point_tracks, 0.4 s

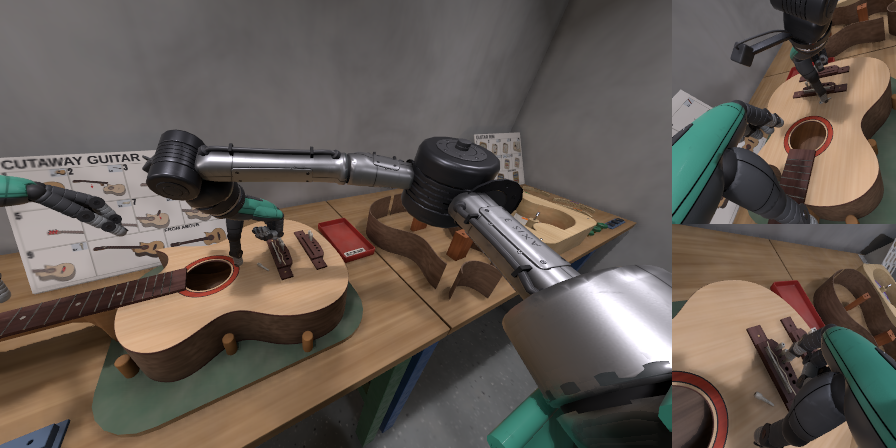R -158 45 451, -6 84 54, 48 -44 75, 56, tips 15 -1 125, 15 97 126, 6 43 74, -10 40 66, -21 39 59. L -340 40 279, 21 79 58, -51 60 -62, 96, tips 15 12 123, 21 -106 124, 4 -106 125, -13 -107 122, -28 -104 102. Base. Camera 1306, 6 -84 -53
0: (248.1, 190.5, 0.387)
1: (241.7, 255.7, 0.423)
2: (269.9, 236.2, 0.480)
3: (0.015, -0.001, 0.125)
4: (0.015, 0.097, 0.126)
5: (0.006, 0.043, 0.074)
6: (-0.010, 0.040, 0.066)
7: (-0.021, 0.039, 0.059)
10: (-55.0, 165.4, 0.210)
11: (-4.8, 292.1, 0.243)
12: (114.7, 227.2, 0.315)
13: (0.015, 0.012, 0.123)
14: (0.021, -0.106, 0.124)
15: (0.004, -0.106, 0.125)
16: (-0.013, -0.107, 0.122)
17: (-0.028, -0.104, 0.102)
base: (0.000, 0.000, 0.000)

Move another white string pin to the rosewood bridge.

0: (249.4, 199.6, 0.396)
1: (248.2, 258.9, 0.441)
2: (266.3, 245.8, 0.479)
3: (0.016, 0.017, 0.107)
4: (0.016, 0.077, 0.108)
10: (-54.5, 165.3, 0.210)
11: (-4.5, 291.8, 0.244)
12: (114.9, 227.0, 0.316)
